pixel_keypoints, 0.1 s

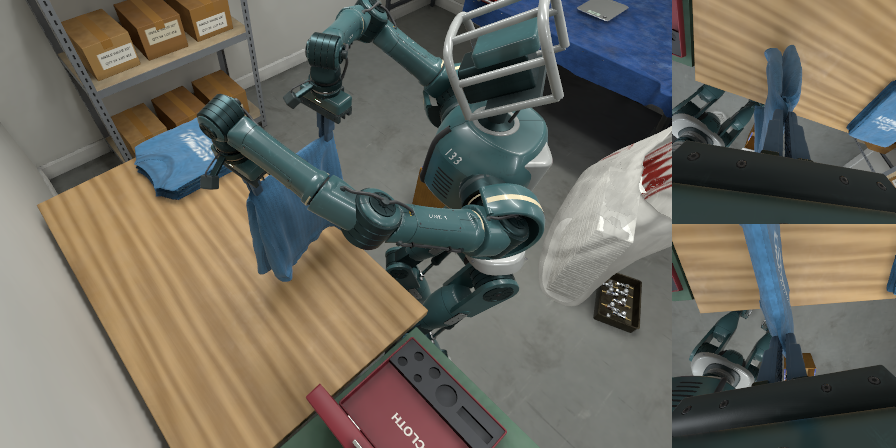R -24 -210 985, -1 59 80, -76 -53 38, 7. L -170 -76 886, 10 48 87, -76 -53 38, 5. Base. Camera 1871, 0 -60 -80

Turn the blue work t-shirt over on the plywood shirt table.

R485289494487357498479350496 L402385484414434487420441491 B500500500
